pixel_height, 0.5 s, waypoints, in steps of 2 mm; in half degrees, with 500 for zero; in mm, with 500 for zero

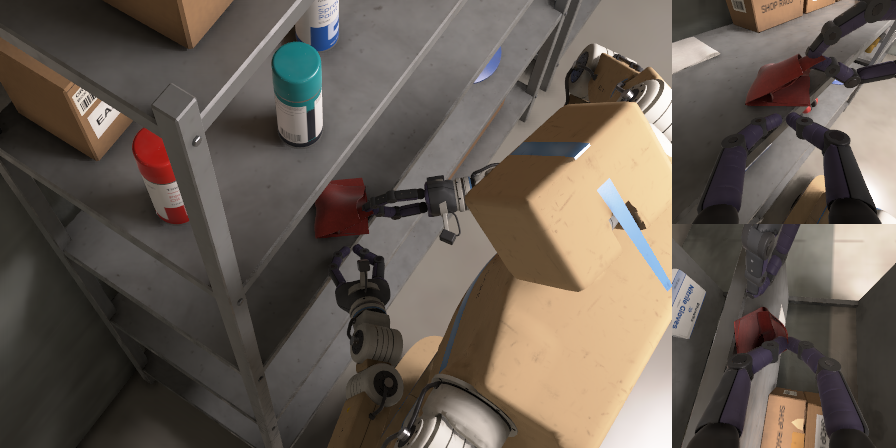R 66 1565 722, -98 16 -10, -16 -99 -2, 0, tips 0 -3 147, 0 7 148. L 30 1608 655, -15 46 87, 99 1 17, 4, tips 0 11 146, 0 -10 147. Camera 2578, 0 91 40, 100 0 0

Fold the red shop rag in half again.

R364205515502500475501t500515492i500477488 L354244485502500500500t500500500i500500500
